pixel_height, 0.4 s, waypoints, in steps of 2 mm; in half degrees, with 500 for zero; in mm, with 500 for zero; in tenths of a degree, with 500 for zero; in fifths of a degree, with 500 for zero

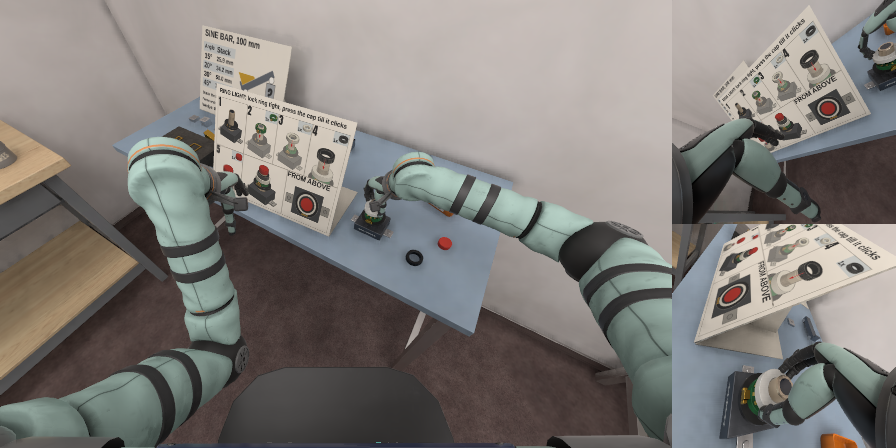R 99 514 455, 0 100 0, -36 0 93, 46, tips 13 9 105, 18 67 105, 4 67 105. L -194 398 341, 0 100 0, 0 0 -100, 81, tips 13 10 103, 18 -89 104, 3 -90 105. Base. Head 0 50. Camera 1462, 0 79 61, 100 0 0

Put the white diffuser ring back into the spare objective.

R373206471500500500485t500520497i500487498m500492498 L237209532 B500500500
